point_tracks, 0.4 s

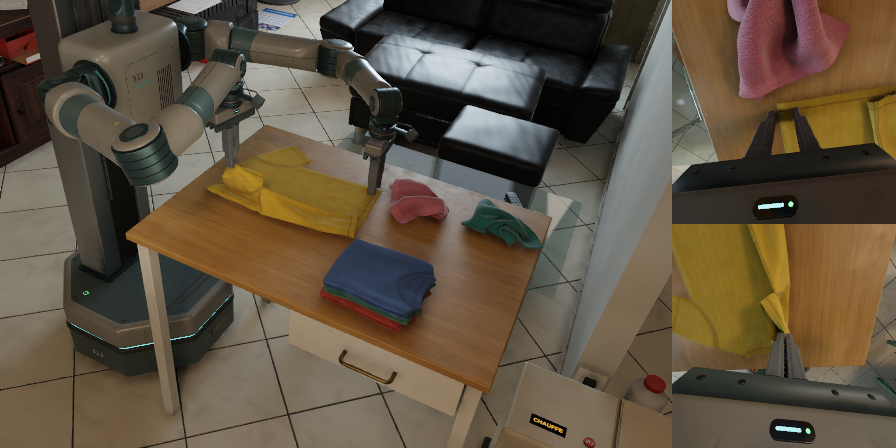R -265 -158 1538, -7 78 62, -61 46 -65, 2. L 106 -104 1687, -8 79 61, -38 55 -75, 32. Base. Camera 1728, 7 -78 -62
0: (228.8, 118.7, 1.464)
1: (233.8, 158.9, 1.546)
2: (227.5, 162.4, 1.531)
10: (378.4, 148.7, 1.613)
11: (370.1, 190.5, 1.668)
12: (376.3, 181.1, 1.707)
base: (0.000, 0.000, 0.000)

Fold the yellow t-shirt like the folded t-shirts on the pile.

0: (228.4, 119.3, 1.463)
1: (232.7, 159.8, 1.544)
2: (227.1, 162.9, 1.530)
10: (378.3, 149.4, 1.615)
11: (370.0, 191.1, 1.670)
12: (376.3, 181.7, 1.708)
